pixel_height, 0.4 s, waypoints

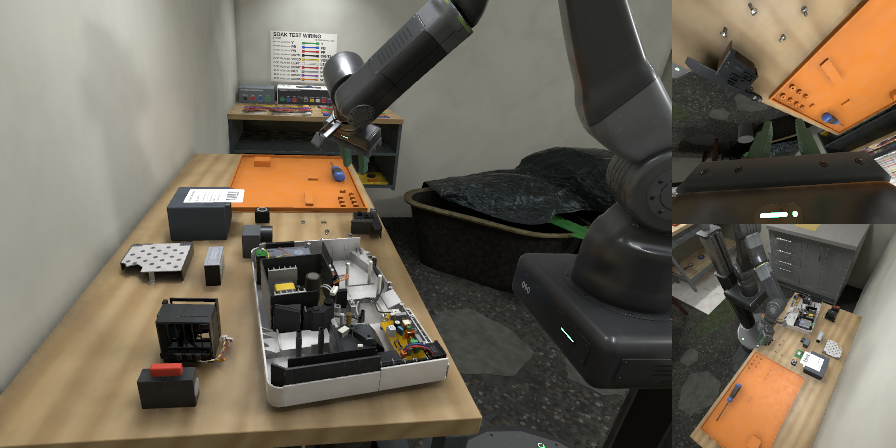R 55 247 874, 14 83 53, -81 -21 55, 33. Camera 379, 2 41 91, 100 -5 0

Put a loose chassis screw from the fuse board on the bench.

R359174133482523511493
